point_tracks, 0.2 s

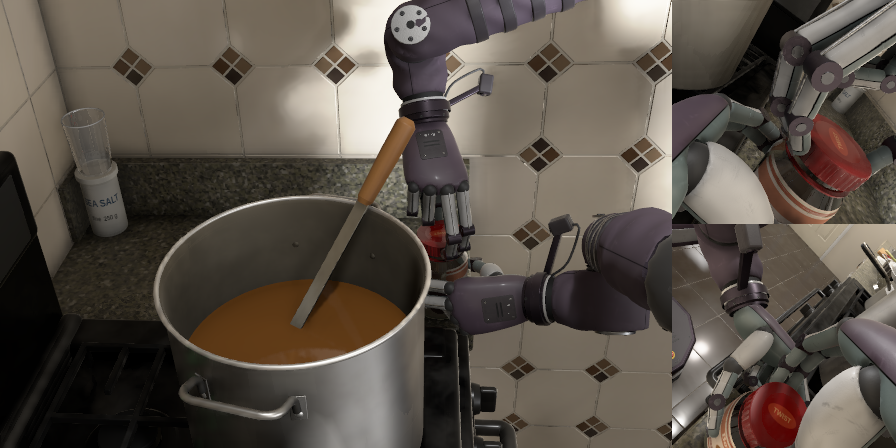R 144 12 1085, 5 82 57, 16 56 -82, 54, tips 14 7 140, 24 75 141, 7 78 141, -9 36 58, -23 35 53. L 142 65 1121, -37 -18 91, 91 -27 31, 63, tips 15 -4 140, 23 -80 141, 7 -82 140, -9 -36 58, -23 -36 52. Camera 1668, -5 -82 -57
0: (446.4, 153.4, 1.017)
1: (436.7, 216.8, 1.115)
2: (451.5, 248.5, 1.055)
3: (0.014, 0.007, 0.140)
4: (0.024, 0.075, 0.141)
5: (0.007, 0.078, 0.141)
6: (-0.009, 0.036, 0.058)
7: (-0.023, 0.035, 0.053)
10: (485.7, 293.2, 1.012)
11: (464.6, 261.5, 1.134)
12: (412.0, 279.0, 1.109)
13: (0.015, -0.004, 0.140)
14: (0.023, -0.080, 0.141)
15: (0.007, -0.082, 0.140)
16: (-0.009, -0.036, 0.058)
17: (-0.023, -0.036, 0.052)

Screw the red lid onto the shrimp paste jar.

0: (445.9, 153.5, 1.018)
1: (450.3, 220.1, 1.109)
2: (436.8, 244.7, 1.064)
3: (0.017, 0.048, 0.131)
4: (0.022, 0.054, 0.136)
5: (0.006, 0.055, 0.134)
7: (-0.023, 0.036, 0.052)
10: (486.0, 293.2, 1.012)
11: (460.3, 262.9, 1.132)
12: (417.2, 277.2, 1.111)
13: (0.018, -0.044, 0.132)
14: (0.021, -0.058, 0.136)
15: (0.006, -0.060, 0.134)
